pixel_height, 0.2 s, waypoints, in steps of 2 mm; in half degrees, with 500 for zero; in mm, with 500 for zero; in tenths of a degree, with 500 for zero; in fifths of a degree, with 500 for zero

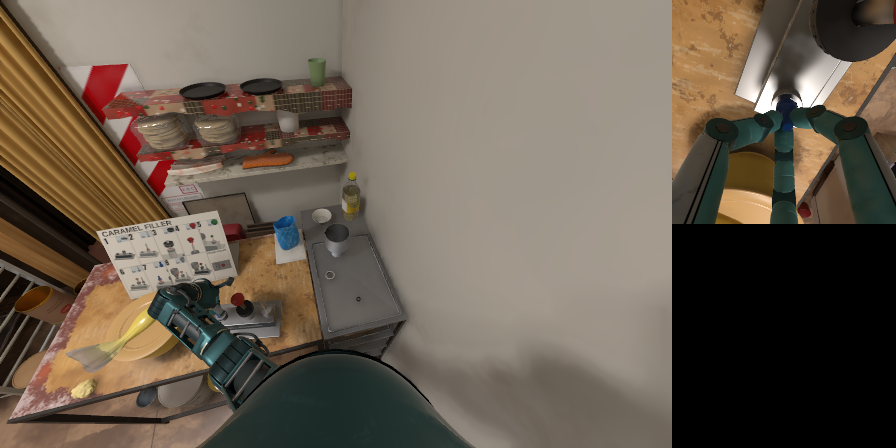R -414 772 296, 0 100 0, 2 0 -100, 6, tips 0 -10 152, 13 8 152, -7 4 151. Base. Head 0 48. Camera 1733, 0 74 67, 100 0 0

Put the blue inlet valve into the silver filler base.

R215309480500523500494t499509495i483495492m509497495 B500500499
